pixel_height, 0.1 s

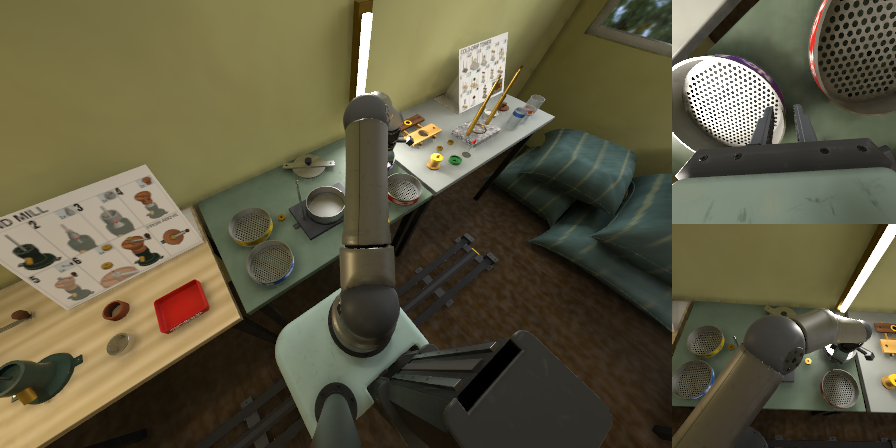R 196 691 731, 0 100 0, 8 0 -100, 26. Camera 731, 0 84 54, 100 0 0

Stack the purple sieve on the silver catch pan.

R380169035500500500500
